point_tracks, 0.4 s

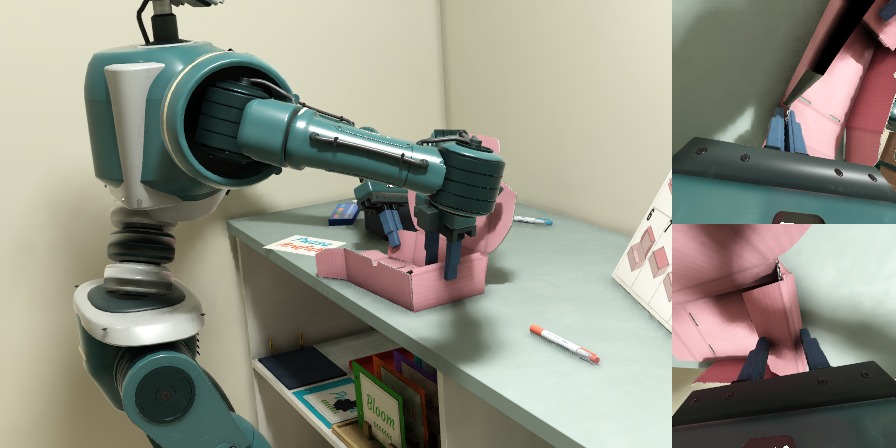R 176 70 1574, -2 91 42, 50 37 -78, 44. L 119 33 1822, 27 92 -28, -71 0 -70, 3. Base. Camera 1338, -8 -96 -25
0: (444.8, 199.1, 1.523)
1: (429.0, 257.1, 1.599)
2: (451.4, 272.7, 1.549)
10: (378.4, 184.1, 1.856)
11: (392.1, 240.3, 1.814)
12: (400.0, 240.2, 1.830)
base: (0.000, 0.000, 0.000)

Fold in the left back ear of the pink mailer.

0: (445.1, 200.0, 1.524)
1: (429.2, 258.0, 1.599)
2: (451.7, 273.7, 1.548)
10: (377.5, 184.4, 1.854)
11: (391.8, 240.6, 1.813)
12: (398.7, 240.5, 1.827)
